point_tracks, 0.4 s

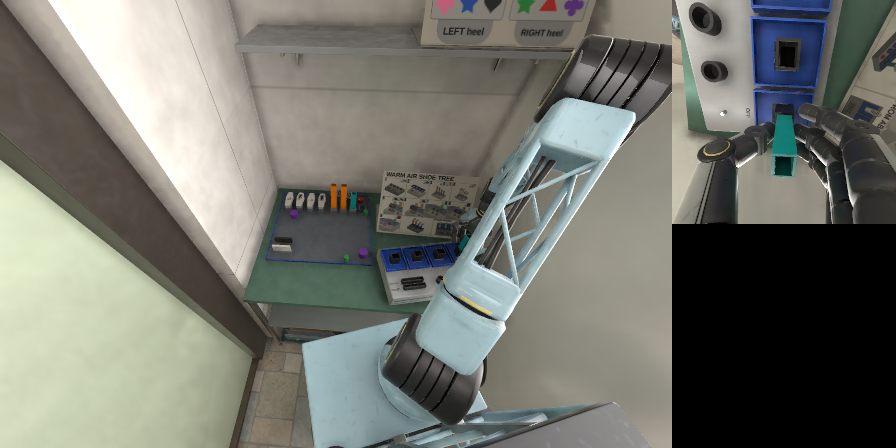R 528 80 982, 3 65 76, -13 -75 65, 17, tips 0 -21 175, 30 27 178, 0 19 179, -30 27 178. Base. Camera 951, 0 -64 -77
0: (477.0, 223.5, 0.891)
1: (466.8, 246.3, 0.970)
2: (462.5, 239.0, 0.994)
3: (0.000, -0.021, 0.175)
4: (0.030, 0.027, 0.178)
5: (0.000, 0.019, 0.179)
6: (-0.030, 0.027, 0.178)
base: (0.000, 0.000, 0.000)

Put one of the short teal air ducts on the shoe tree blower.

0: (476.9, 222.6, 0.891)
1: (466.9, 245.8, 0.968)
2: (462.2, 237.9, 0.995)
3: (0.000, -0.022, 0.175)
4: (0.030, 0.029, 0.178)
5: (0.000, 0.022, 0.179)
6: (-0.030, 0.029, 0.178)
